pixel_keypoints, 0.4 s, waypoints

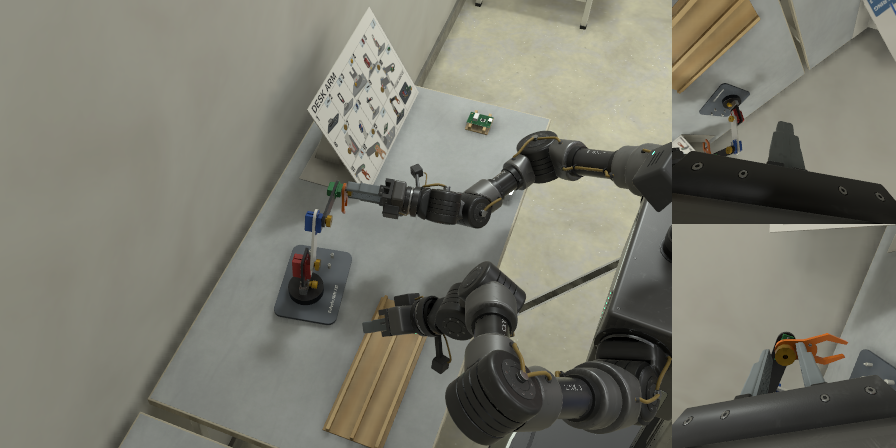R 39 -76 1907, -97 -18 14, 8 32 94, 34. L 63 187 1522, -70 21 69, -70 -2 -71, 0. Base. Camera 1657, -3 -62 -78

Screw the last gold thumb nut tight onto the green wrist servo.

R567463500515450509517447492 L584639500529652499538651501 B499500500
